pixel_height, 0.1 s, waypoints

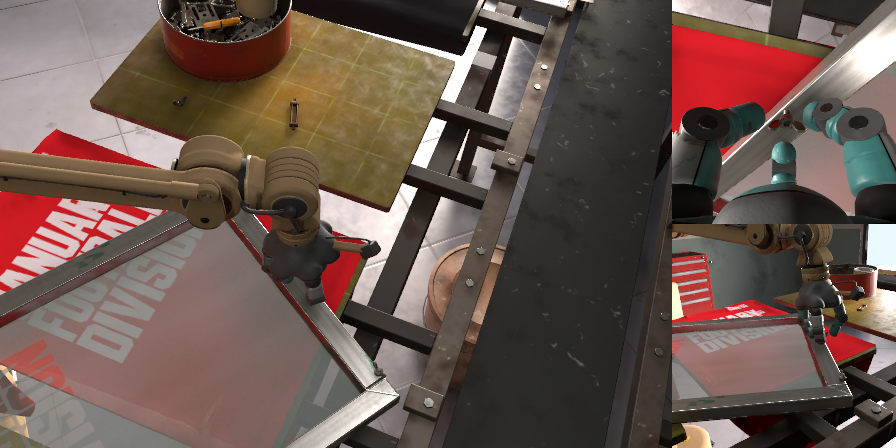R 11 944 579, 11 99 0, -64 7 -76, 36, tips 0 -28 120, 25 14 120, -25 14 120. Camera 1001, 5 81 58, 100 -6 0

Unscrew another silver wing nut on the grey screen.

R305275058500501500485t500508500i491495501m508496501
